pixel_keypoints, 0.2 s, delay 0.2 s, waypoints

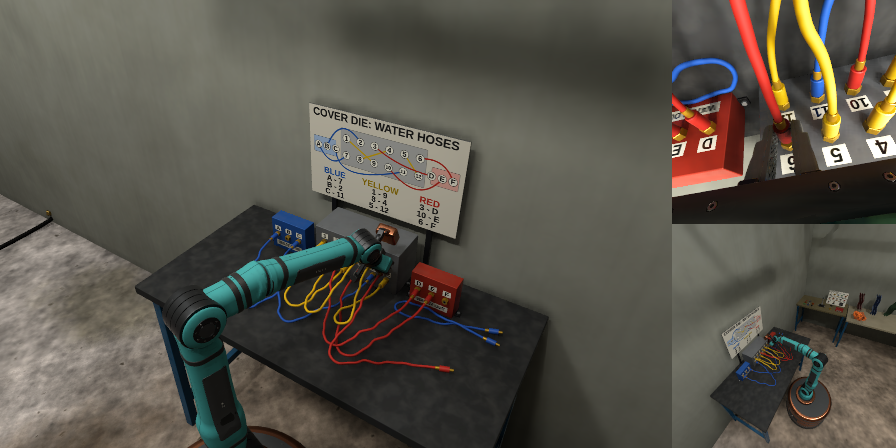R 155 157 1699, 32 41 86, -84 -31 46, 17. Base. Camera 1220, 0 -82 -57

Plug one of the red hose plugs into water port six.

R537548503548568505543564501 B500501500
